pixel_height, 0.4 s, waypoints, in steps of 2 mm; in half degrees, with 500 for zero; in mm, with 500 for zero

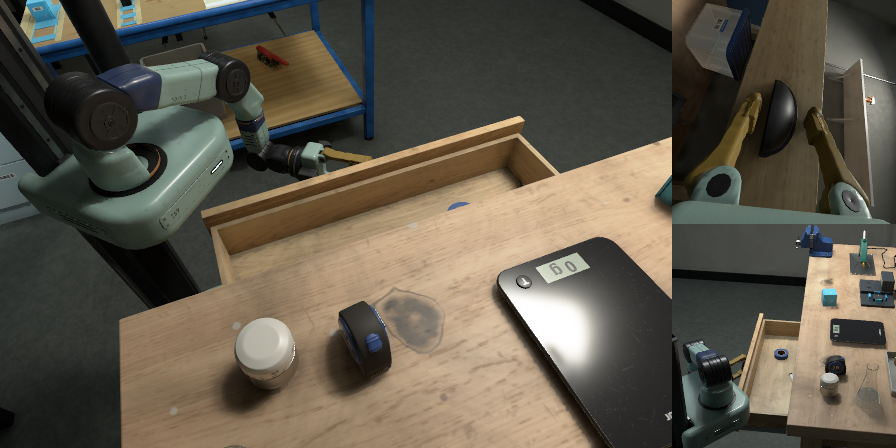R 15 578 578, 94 0 -34, 0 -100 0, 55. Camera 1347, -5 78 62, 100 7 0

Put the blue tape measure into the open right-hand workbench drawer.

R341164389503504499513
